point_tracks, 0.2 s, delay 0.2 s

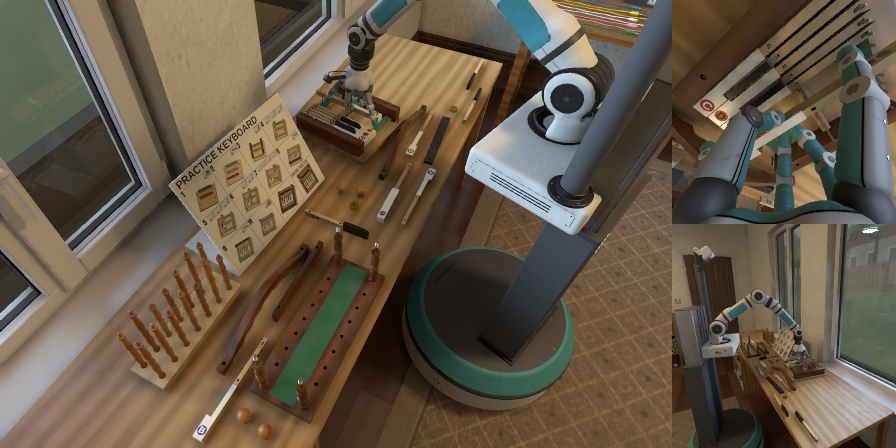R 61 -385 1492, -6 60 80, 59 -62 51, 8, tips 0 -12 146, 90 -29 145, 6 10 147, -6 10 145, -100 -33 140. Base. Camera 1017, 0 -63 -77
0: (357.3, 73.1, 1.396)
1: (351.2, 106.9, 1.485)
2: (356.0, 102.8, 1.499)
3: (0.000, -0.012, 0.146)
4: (0.090, -0.029, 0.145)
5: (0.006, 0.010, 0.147)
6: (-0.006, 0.010, 0.145)
7: (-0.100, -0.033, 0.140)
base: (0.000, 0.000, 0.000)

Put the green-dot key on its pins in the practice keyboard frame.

0: (356.8, 75.9, 1.394)
1: (350.2, 109.7, 1.482)
2: (355.6, 104.9, 1.498)
3: (0.000, 0.015, 0.126)
5: (-0.006, -0.015, 0.128)
6: (0.005, -0.010, 0.130)
7: (-0.100, -0.032, 0.140)
